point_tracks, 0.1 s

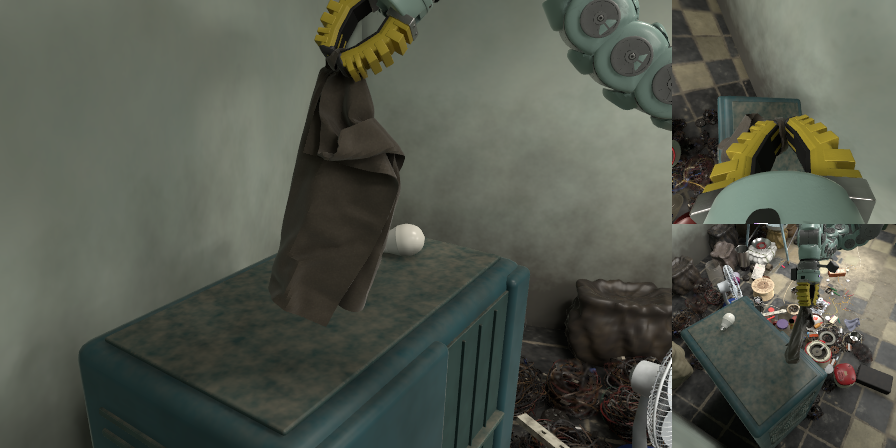R 5 -171 607, -69 72 10, -69 -69 23, 4. Camera 427, 0 -94 -34
0: (423.2, -36.4, 0.596)
1: (348.3, 61.4, 0.604)
2: (332.1, 46.9, 0.610)

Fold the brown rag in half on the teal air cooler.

0: (426.7, -30.0, 0.608)
1: (353.2, 65.7, 0.616)
2: (336.7, 50.9, 0.624)
